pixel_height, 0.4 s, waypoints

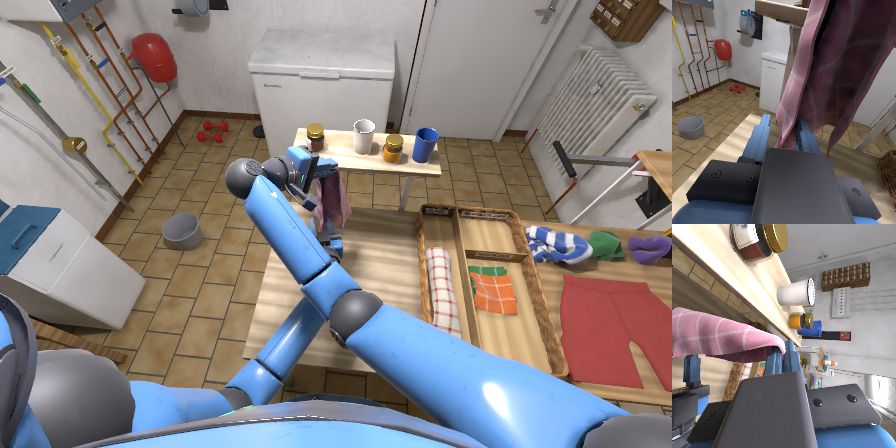R -15 483 517, 67 42 61, 31 -91 29, 6. L -45 690 500, -14 18 97, 99 0 14, 38. Base. Head 6 54. Camera 918, 0 81 58, 100 0 0

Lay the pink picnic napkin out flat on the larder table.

R329165435 L320222228 B500500500
